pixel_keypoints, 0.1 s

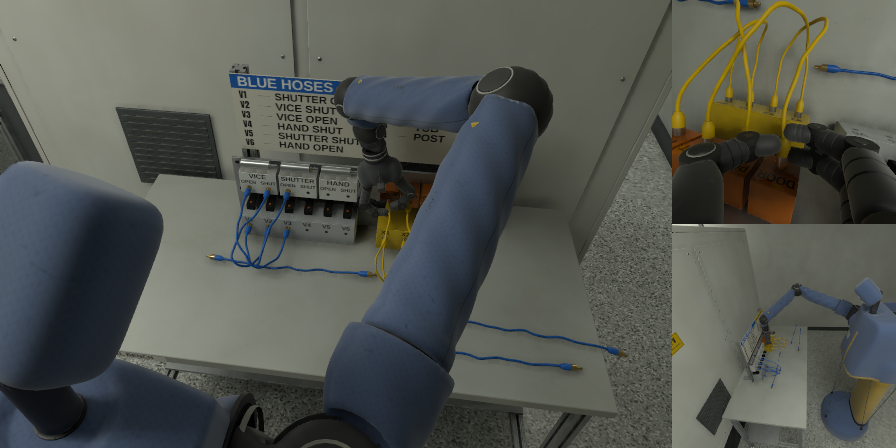R 140 -37 1354, 24 70 67, -97 15 20, 4, tips 0 -15 157, 15 9 160, -15 15 160. Base. Camera 1073, 0 -71 -71

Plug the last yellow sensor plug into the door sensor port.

R543424502555475503549477502t500518489i500484490m500483491 B500500500
